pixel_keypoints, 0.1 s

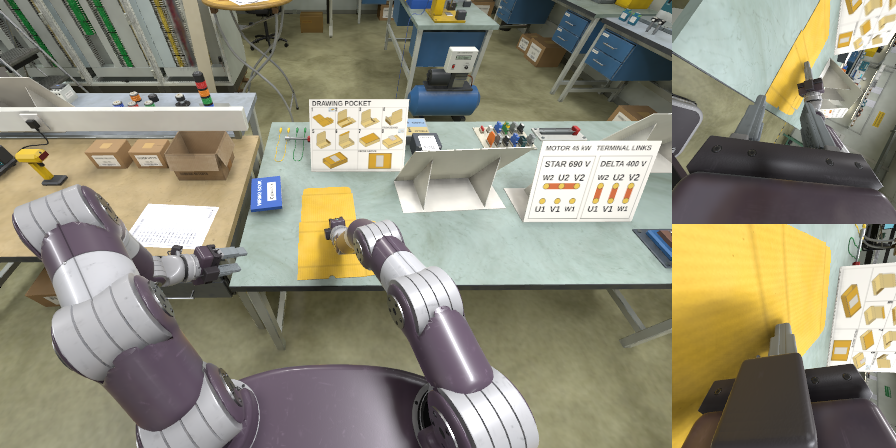R -10 5 1053, -18 -24 95, -13 -96 -26, 0. L -279 102 797, 62 -4 78, 44 -81 -39, 50. Base. Head 0 50. Camera 829, 0 -64 -77

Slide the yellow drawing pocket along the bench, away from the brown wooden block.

R503535465496526470495514467 L359562500406538500398565500 B500500500 E500500
